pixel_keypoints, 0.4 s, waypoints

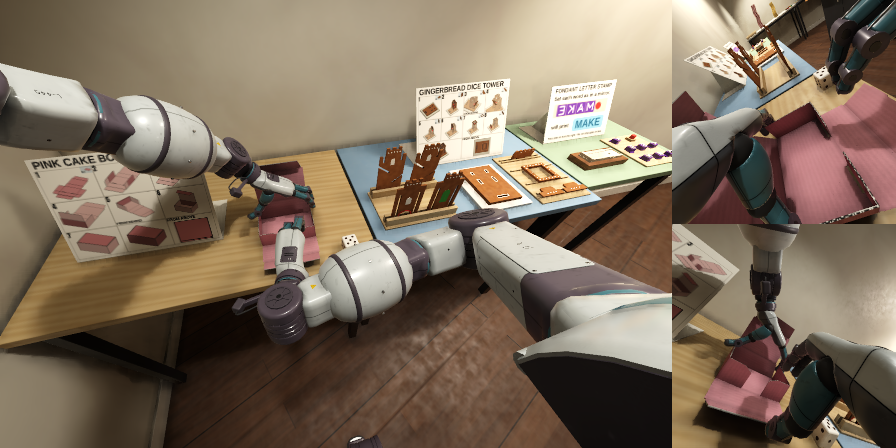R -113 65 679, 1 8 100, 1 -100 8, 85, tips 21 6 153, 30 111 155, 6 111 154. L -176 -38 829, -4 66 75, -94 23 -25, 119, tips 22 44 131, 30 -156 134, 5 -152 139. Base. Camera 642, 0 -65 -76

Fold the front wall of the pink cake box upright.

R452529585459554571460505570t500500500i500499500m500500500 L443442505427490504467476504t502495504i499504503m501500500 B500500500
